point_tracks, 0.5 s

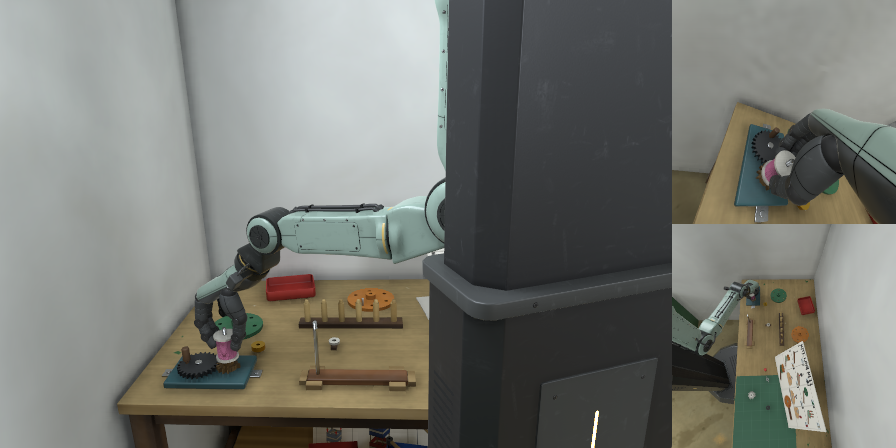R -215 224 953, 5 96 29, -88 -10 47, 29, tips 20 31 148, 30 79 150, 8 80 150, -13 48 76. Base. Camera 1321, -5 -96 -29
0: (216.8, 281.5, 0.918)
1: (233.8, 341.3, 0.941)
2: (214.4, 336.1, 0.964)
3: (0.020, 0.031, 0.148)
4: (0.030, 0.079, 0.150)
5: (0.008, 0.080, 0.150)
6: (-0.013, 0.048, 0.076)
base: (0.000, 0.000, 0.000)

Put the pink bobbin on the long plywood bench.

0: (213.5, 253.7, 0.902)
1: (227.6, 314.4, 0.929)
2: (214.1, 311.1, 0.945)
3: (0.020, 0.038, 0.147)
4: (0.030, 0.075, 0.149)
5: (0.008, 0.075, 0.149)
6: (-0.013, 0.049, 0.071)
